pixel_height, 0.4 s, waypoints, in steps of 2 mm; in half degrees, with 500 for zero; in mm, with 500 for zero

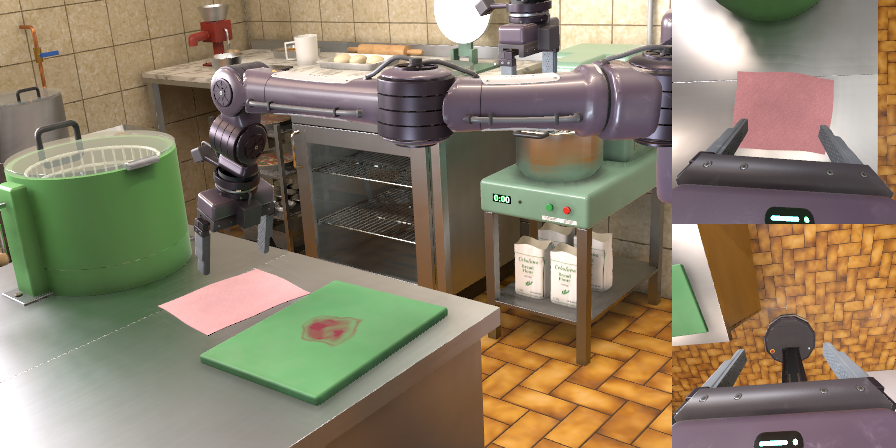R 292 292 1386, 0 100 0, 68 0 73, 110. L -204 479 1267, -18 96 23, 77 -1 64, 102. Camera 1443, -3 33 94, 100 9 0

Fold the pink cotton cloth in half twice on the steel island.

R530095576500500500500 L230290448492500494460
